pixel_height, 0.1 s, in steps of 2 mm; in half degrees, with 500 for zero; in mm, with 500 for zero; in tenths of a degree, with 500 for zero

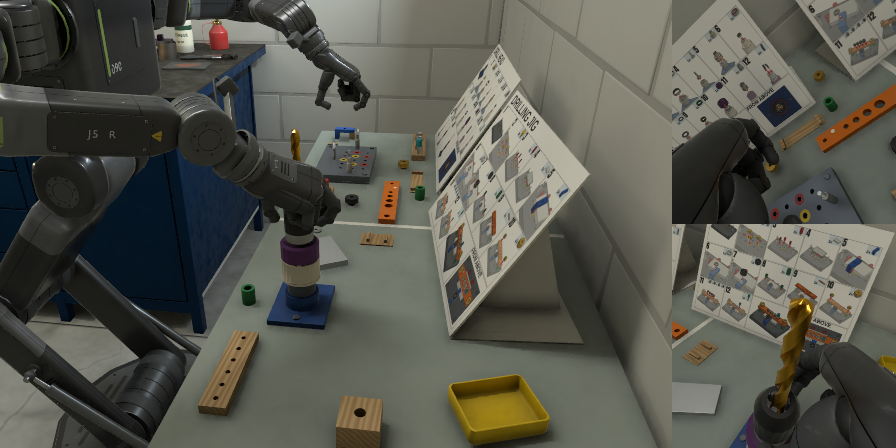R -59 367 737, -2 88 47, 100 1 3, 52, tips 15 13 125, 23 80 126, 6 80 125, -10 41 64, -22 40 58. L 11 362 1261, 0 100 -1, -99 0 14, 33, tips 15 -14 108, 16 -80 109, 6 -44 74, -10 -41 66, -22 -40 60. Base. Camera 1334, 0 46 89, 100 1 0

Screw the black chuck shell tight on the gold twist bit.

R297214484500465500501t500499500r500500502l500500500 L341110486500500500501t500500500i500500500m500500500r500500499l500500500 B500500500
